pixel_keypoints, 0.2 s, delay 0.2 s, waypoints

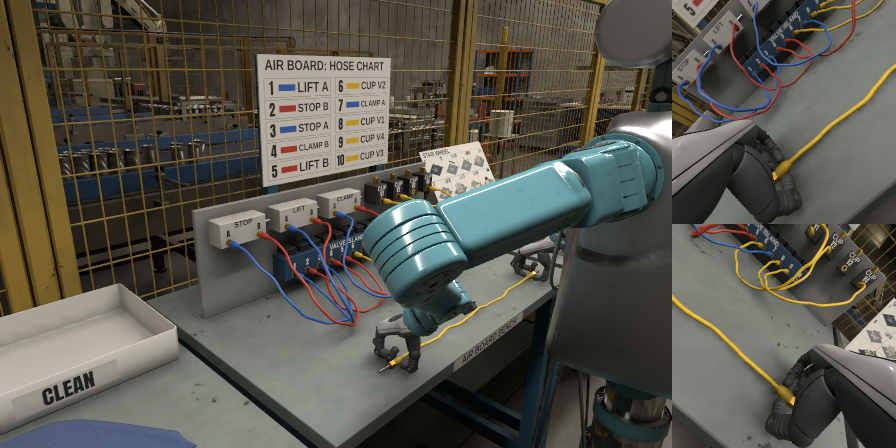R 535 154 1316, 0 95 31, -70 -22 68, 9, tips 18 29 106, 18 64 107, 7 43 74. L 116 278 927, 0 95 31, 70 22 -68, 9, tips 17 -30 106, 18 -65 107, 6 -43 74. Base. Camera 541, 0 -95 -30

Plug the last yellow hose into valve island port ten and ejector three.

R698520499695584501688580497t500504500i500496500m500500500 L561630499563716501553709497t500496501i500503501m500500500 B500500500
